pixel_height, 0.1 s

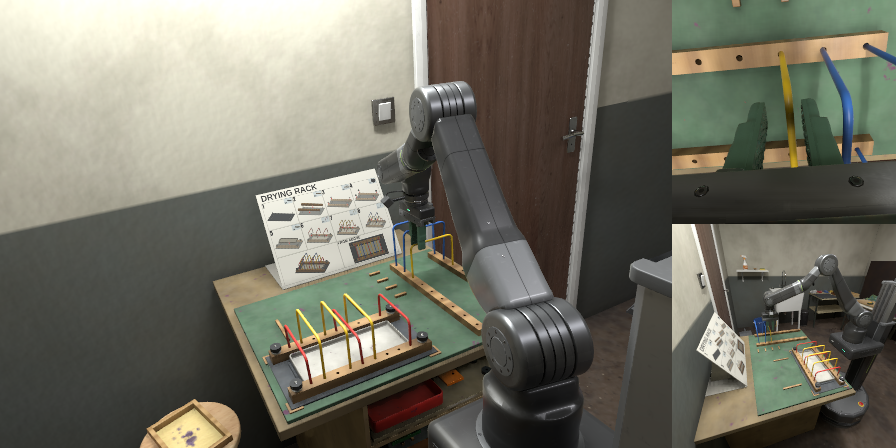R 176 558 1198, 1 100 1, -41 0 91, 26. Base. Camera 690, -4 37 93, 99 10 0

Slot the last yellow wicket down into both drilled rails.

R417243128500500500500 B500500500
